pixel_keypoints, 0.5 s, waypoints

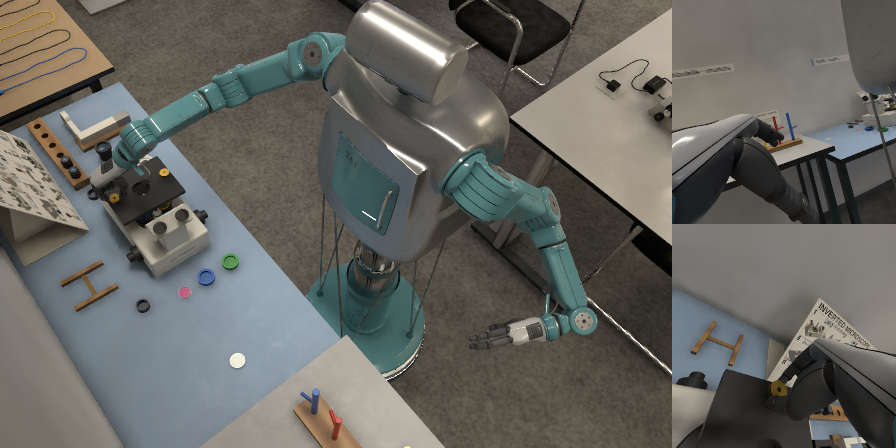R -584 -70 1544, -7 54 84, -97 16 -18, 10, tips 15 29 125, 15 63 126, 6 45 62. L 360 268 1428, -76 22 61, 60 -13 79, 96, tips 15 12 123, 21 -106 124, 4 -106 125. Base. Camera 1471, 6 -54 -84

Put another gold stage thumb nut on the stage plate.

R267418502283459501275460502t500505498i500495499m500500500 L693655500 B500500500
